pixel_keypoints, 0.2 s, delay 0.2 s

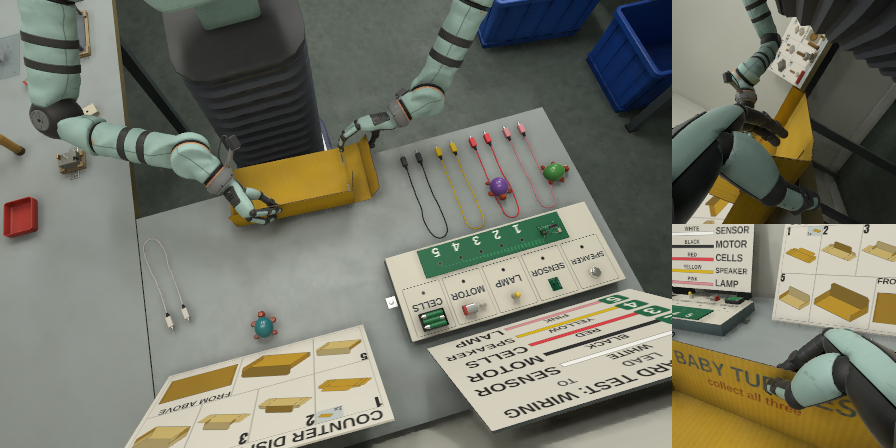R -131 -33 842, 75 11 66, 19 91 -37, 0, tips 15 35 103, 18 43 106, 3 42 105. L 47 -188 943, -38 61 70, 87 -1 48, 64, tips 13 -1 104, 18 -78 105, 4 -78 105. Base. Camera 853, -6 -33 -94

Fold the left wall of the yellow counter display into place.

R390466511440469512441485510t504536475i497472482m501487492 L537331515525392512496385499t500500500m500500500 B500500500
